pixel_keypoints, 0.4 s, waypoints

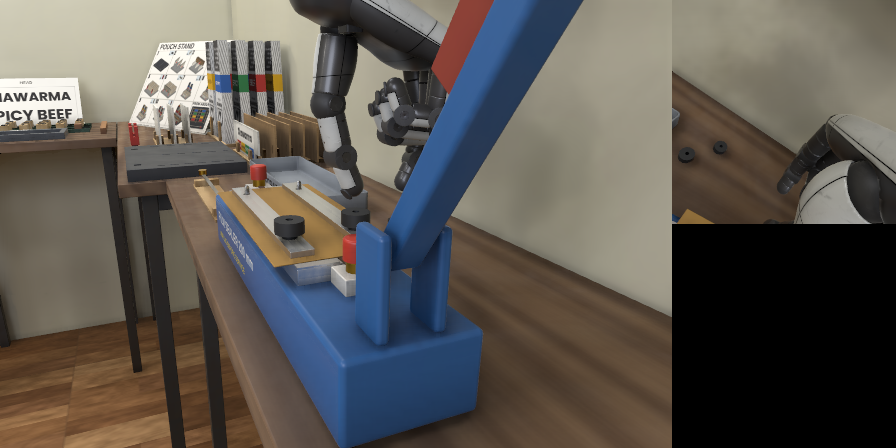R 42 -48 493, 1 95 31, 94 -11 32, 18, tips 21 38 177, 22 94 178, 9 62 105, -14 57 94, -30 56 85. Base. Camera 205, 0 -95 -31

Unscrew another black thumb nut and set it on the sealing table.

R544182400519399424562400388t500500500i500500499m500500500r500500499l500500500 B500500500
